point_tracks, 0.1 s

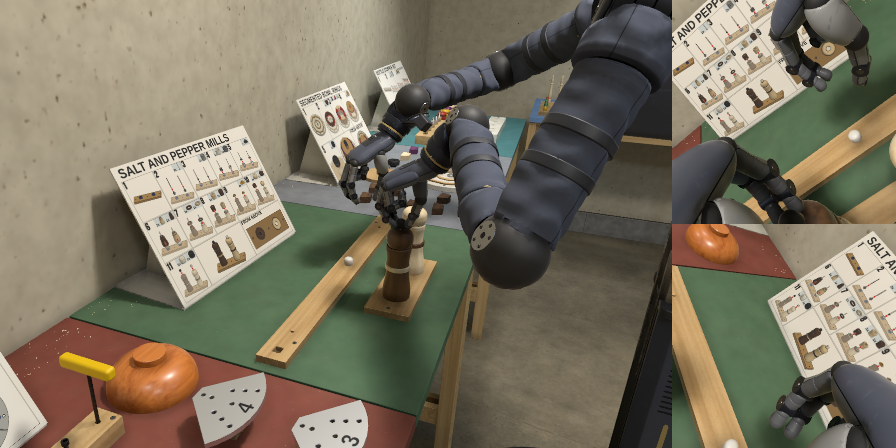R 63 -60 1171, 0 93 36, -96 10 -25, 30, tips 15 24 124, 24 69 125, 6 69 125, -10 40 66, -21 39 59. L 124 -6 1035, -2 92 40, 93 16 -34, 11, tips 15 -34 124, 24 -60 125, 6 -59 125, -10 -43 56, -22 -42 51. Base. Camera 579, 2 -92 -39
0: (365.7, 140.1, 1.127)
1: (375.4, 194.3, 1.177)
2: (353.2, 196.2, 1.164)
3: (0.015, 0.024, 0.124)
4: (0.024, 0.069, 0.125)
5: (0.006, 0.069, 0.125)
6: (-0.010, 0.040, 0.066)
7: (-0.021, 0.039, 0.059)
10: (404.5, 158.9, 0.987)
11: (408.2, 221.1, 1.030)
12: (392.5, 218.6, 1.040)
13: (0.015, -0.034, 0.124)
14: (0.024, -0.060, 0.125)
15: (0.006, -0.059, 0.125)
16: (-0.010, -0.043, 0.056)
17: (-0.022, -0.042, 0.051)
base: (0.000, 0.000, 0.000)

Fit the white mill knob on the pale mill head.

0: (360.4, 166.1, 1.142)
1: (369.5, 218.1, 1.195)
2: (347.5, 220.2, 1.182)
3: (0.015, 0.023, 0.125)
4: (0.024, 0.069, 0.126)
5: (0.006, 0.069, 0.126)
10: (404.3, 159.4, 0.988)
11: (405.3, 221.1, 1.032)
12: (395.1, 219.5, 1.039)
13: (0.017, -0.044, 0.121)
14: (0.023, -0.053, 0.123)
15: (0.006, -0.055, 0.123)
16: (-0.010, -0.043, 0.055)
